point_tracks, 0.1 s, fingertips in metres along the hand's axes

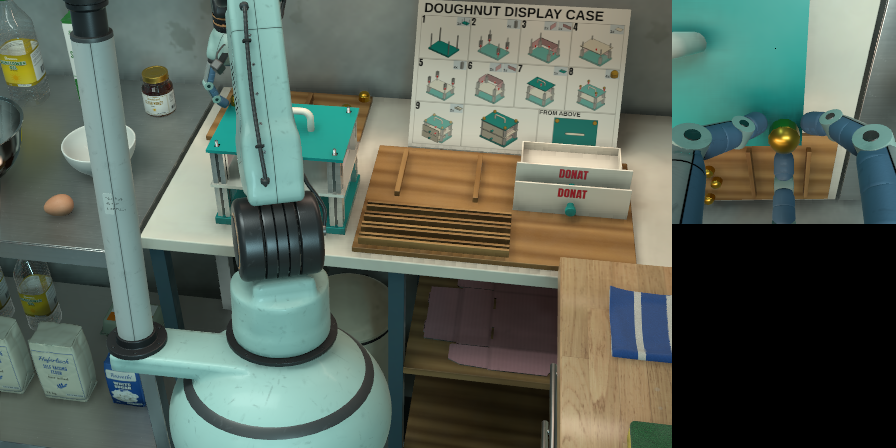R -189 -241 1791, 2 79 62, -76 -39 52, 33, tips 0 -24 147, 21 12 147, -21 12 146. Base. Camera 1088, -3 -79 -61
0: (230.3, 40.0, 1.717)
1: (245.8, 101.4, 1.778)
2: (226.5, 92.7, 1.805)
3 thumb: (0.000, -0.024, 0.147)
4 index: (0.021, 0.012, 0.147)
5 middle: (-0.021, 0.012, 0.146)
base: (0.000, 0.000, 0.000)

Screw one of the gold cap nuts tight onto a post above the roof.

0: (230.3, 40.2, 1.718)
1: (244.5, 101.0, 1.780)
2: (227.7, 93.4, 1.803)
3 thumb: (0.000, -0.018, 0.147)
4 index: (0.017, 0.009, 0.147)
5 middle: (-0.017, 0.010, 0.146)
